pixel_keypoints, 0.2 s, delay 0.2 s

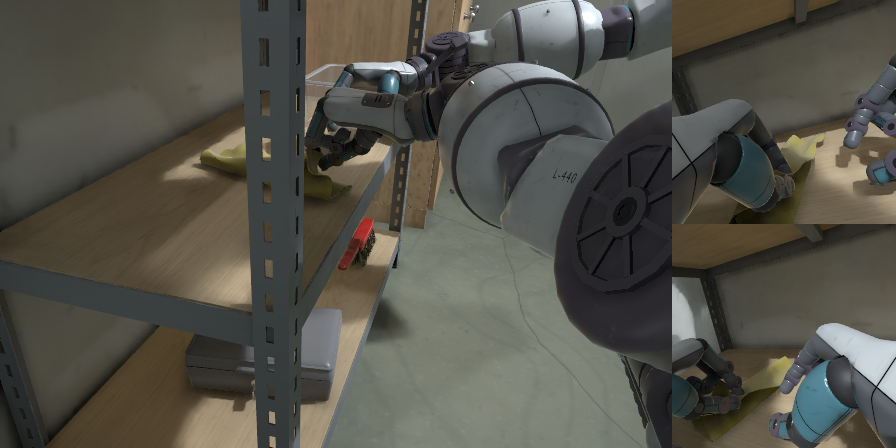R 19 -162 861, -38 87 -30, -92 -40 1, 15, tips 21 33 153, 23 83 155, 9 54 93. L -21 -102 779, -48 53 70, 85 49 21, 0, tips 21 -50 152, 25 -67 153, 9 -55 79. Camera 757, 4 -89 -45

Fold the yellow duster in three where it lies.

R537272501520360501503350501t500500500i500500500m500500500 L530320512493406507483396506t502489496i502509496m500500500
